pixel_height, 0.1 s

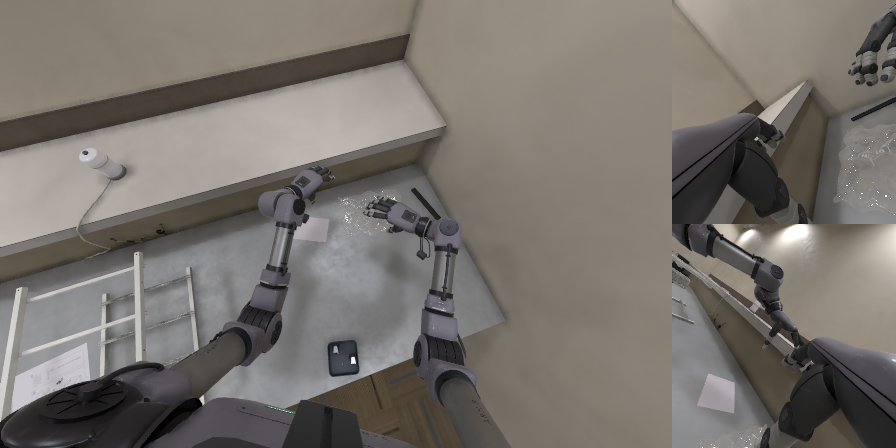R 149 722 291, -48 83 28, -71 -56 42, 96, tips 15 -12 123, 26 105 124, 5 106 125, -16 106 122, -40 102 103. L -52 708 409, 25 91 32, -57 41 -72, 96, tips 15 12 123, 26 -105 124, 5 -106 125, -16 -106 122, -40 -102 103. Base. Camera 957, 0 93 36, 100 0 0

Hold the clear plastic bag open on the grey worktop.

R378220235500500500500t500500500 L320188250500500500500 B505545427
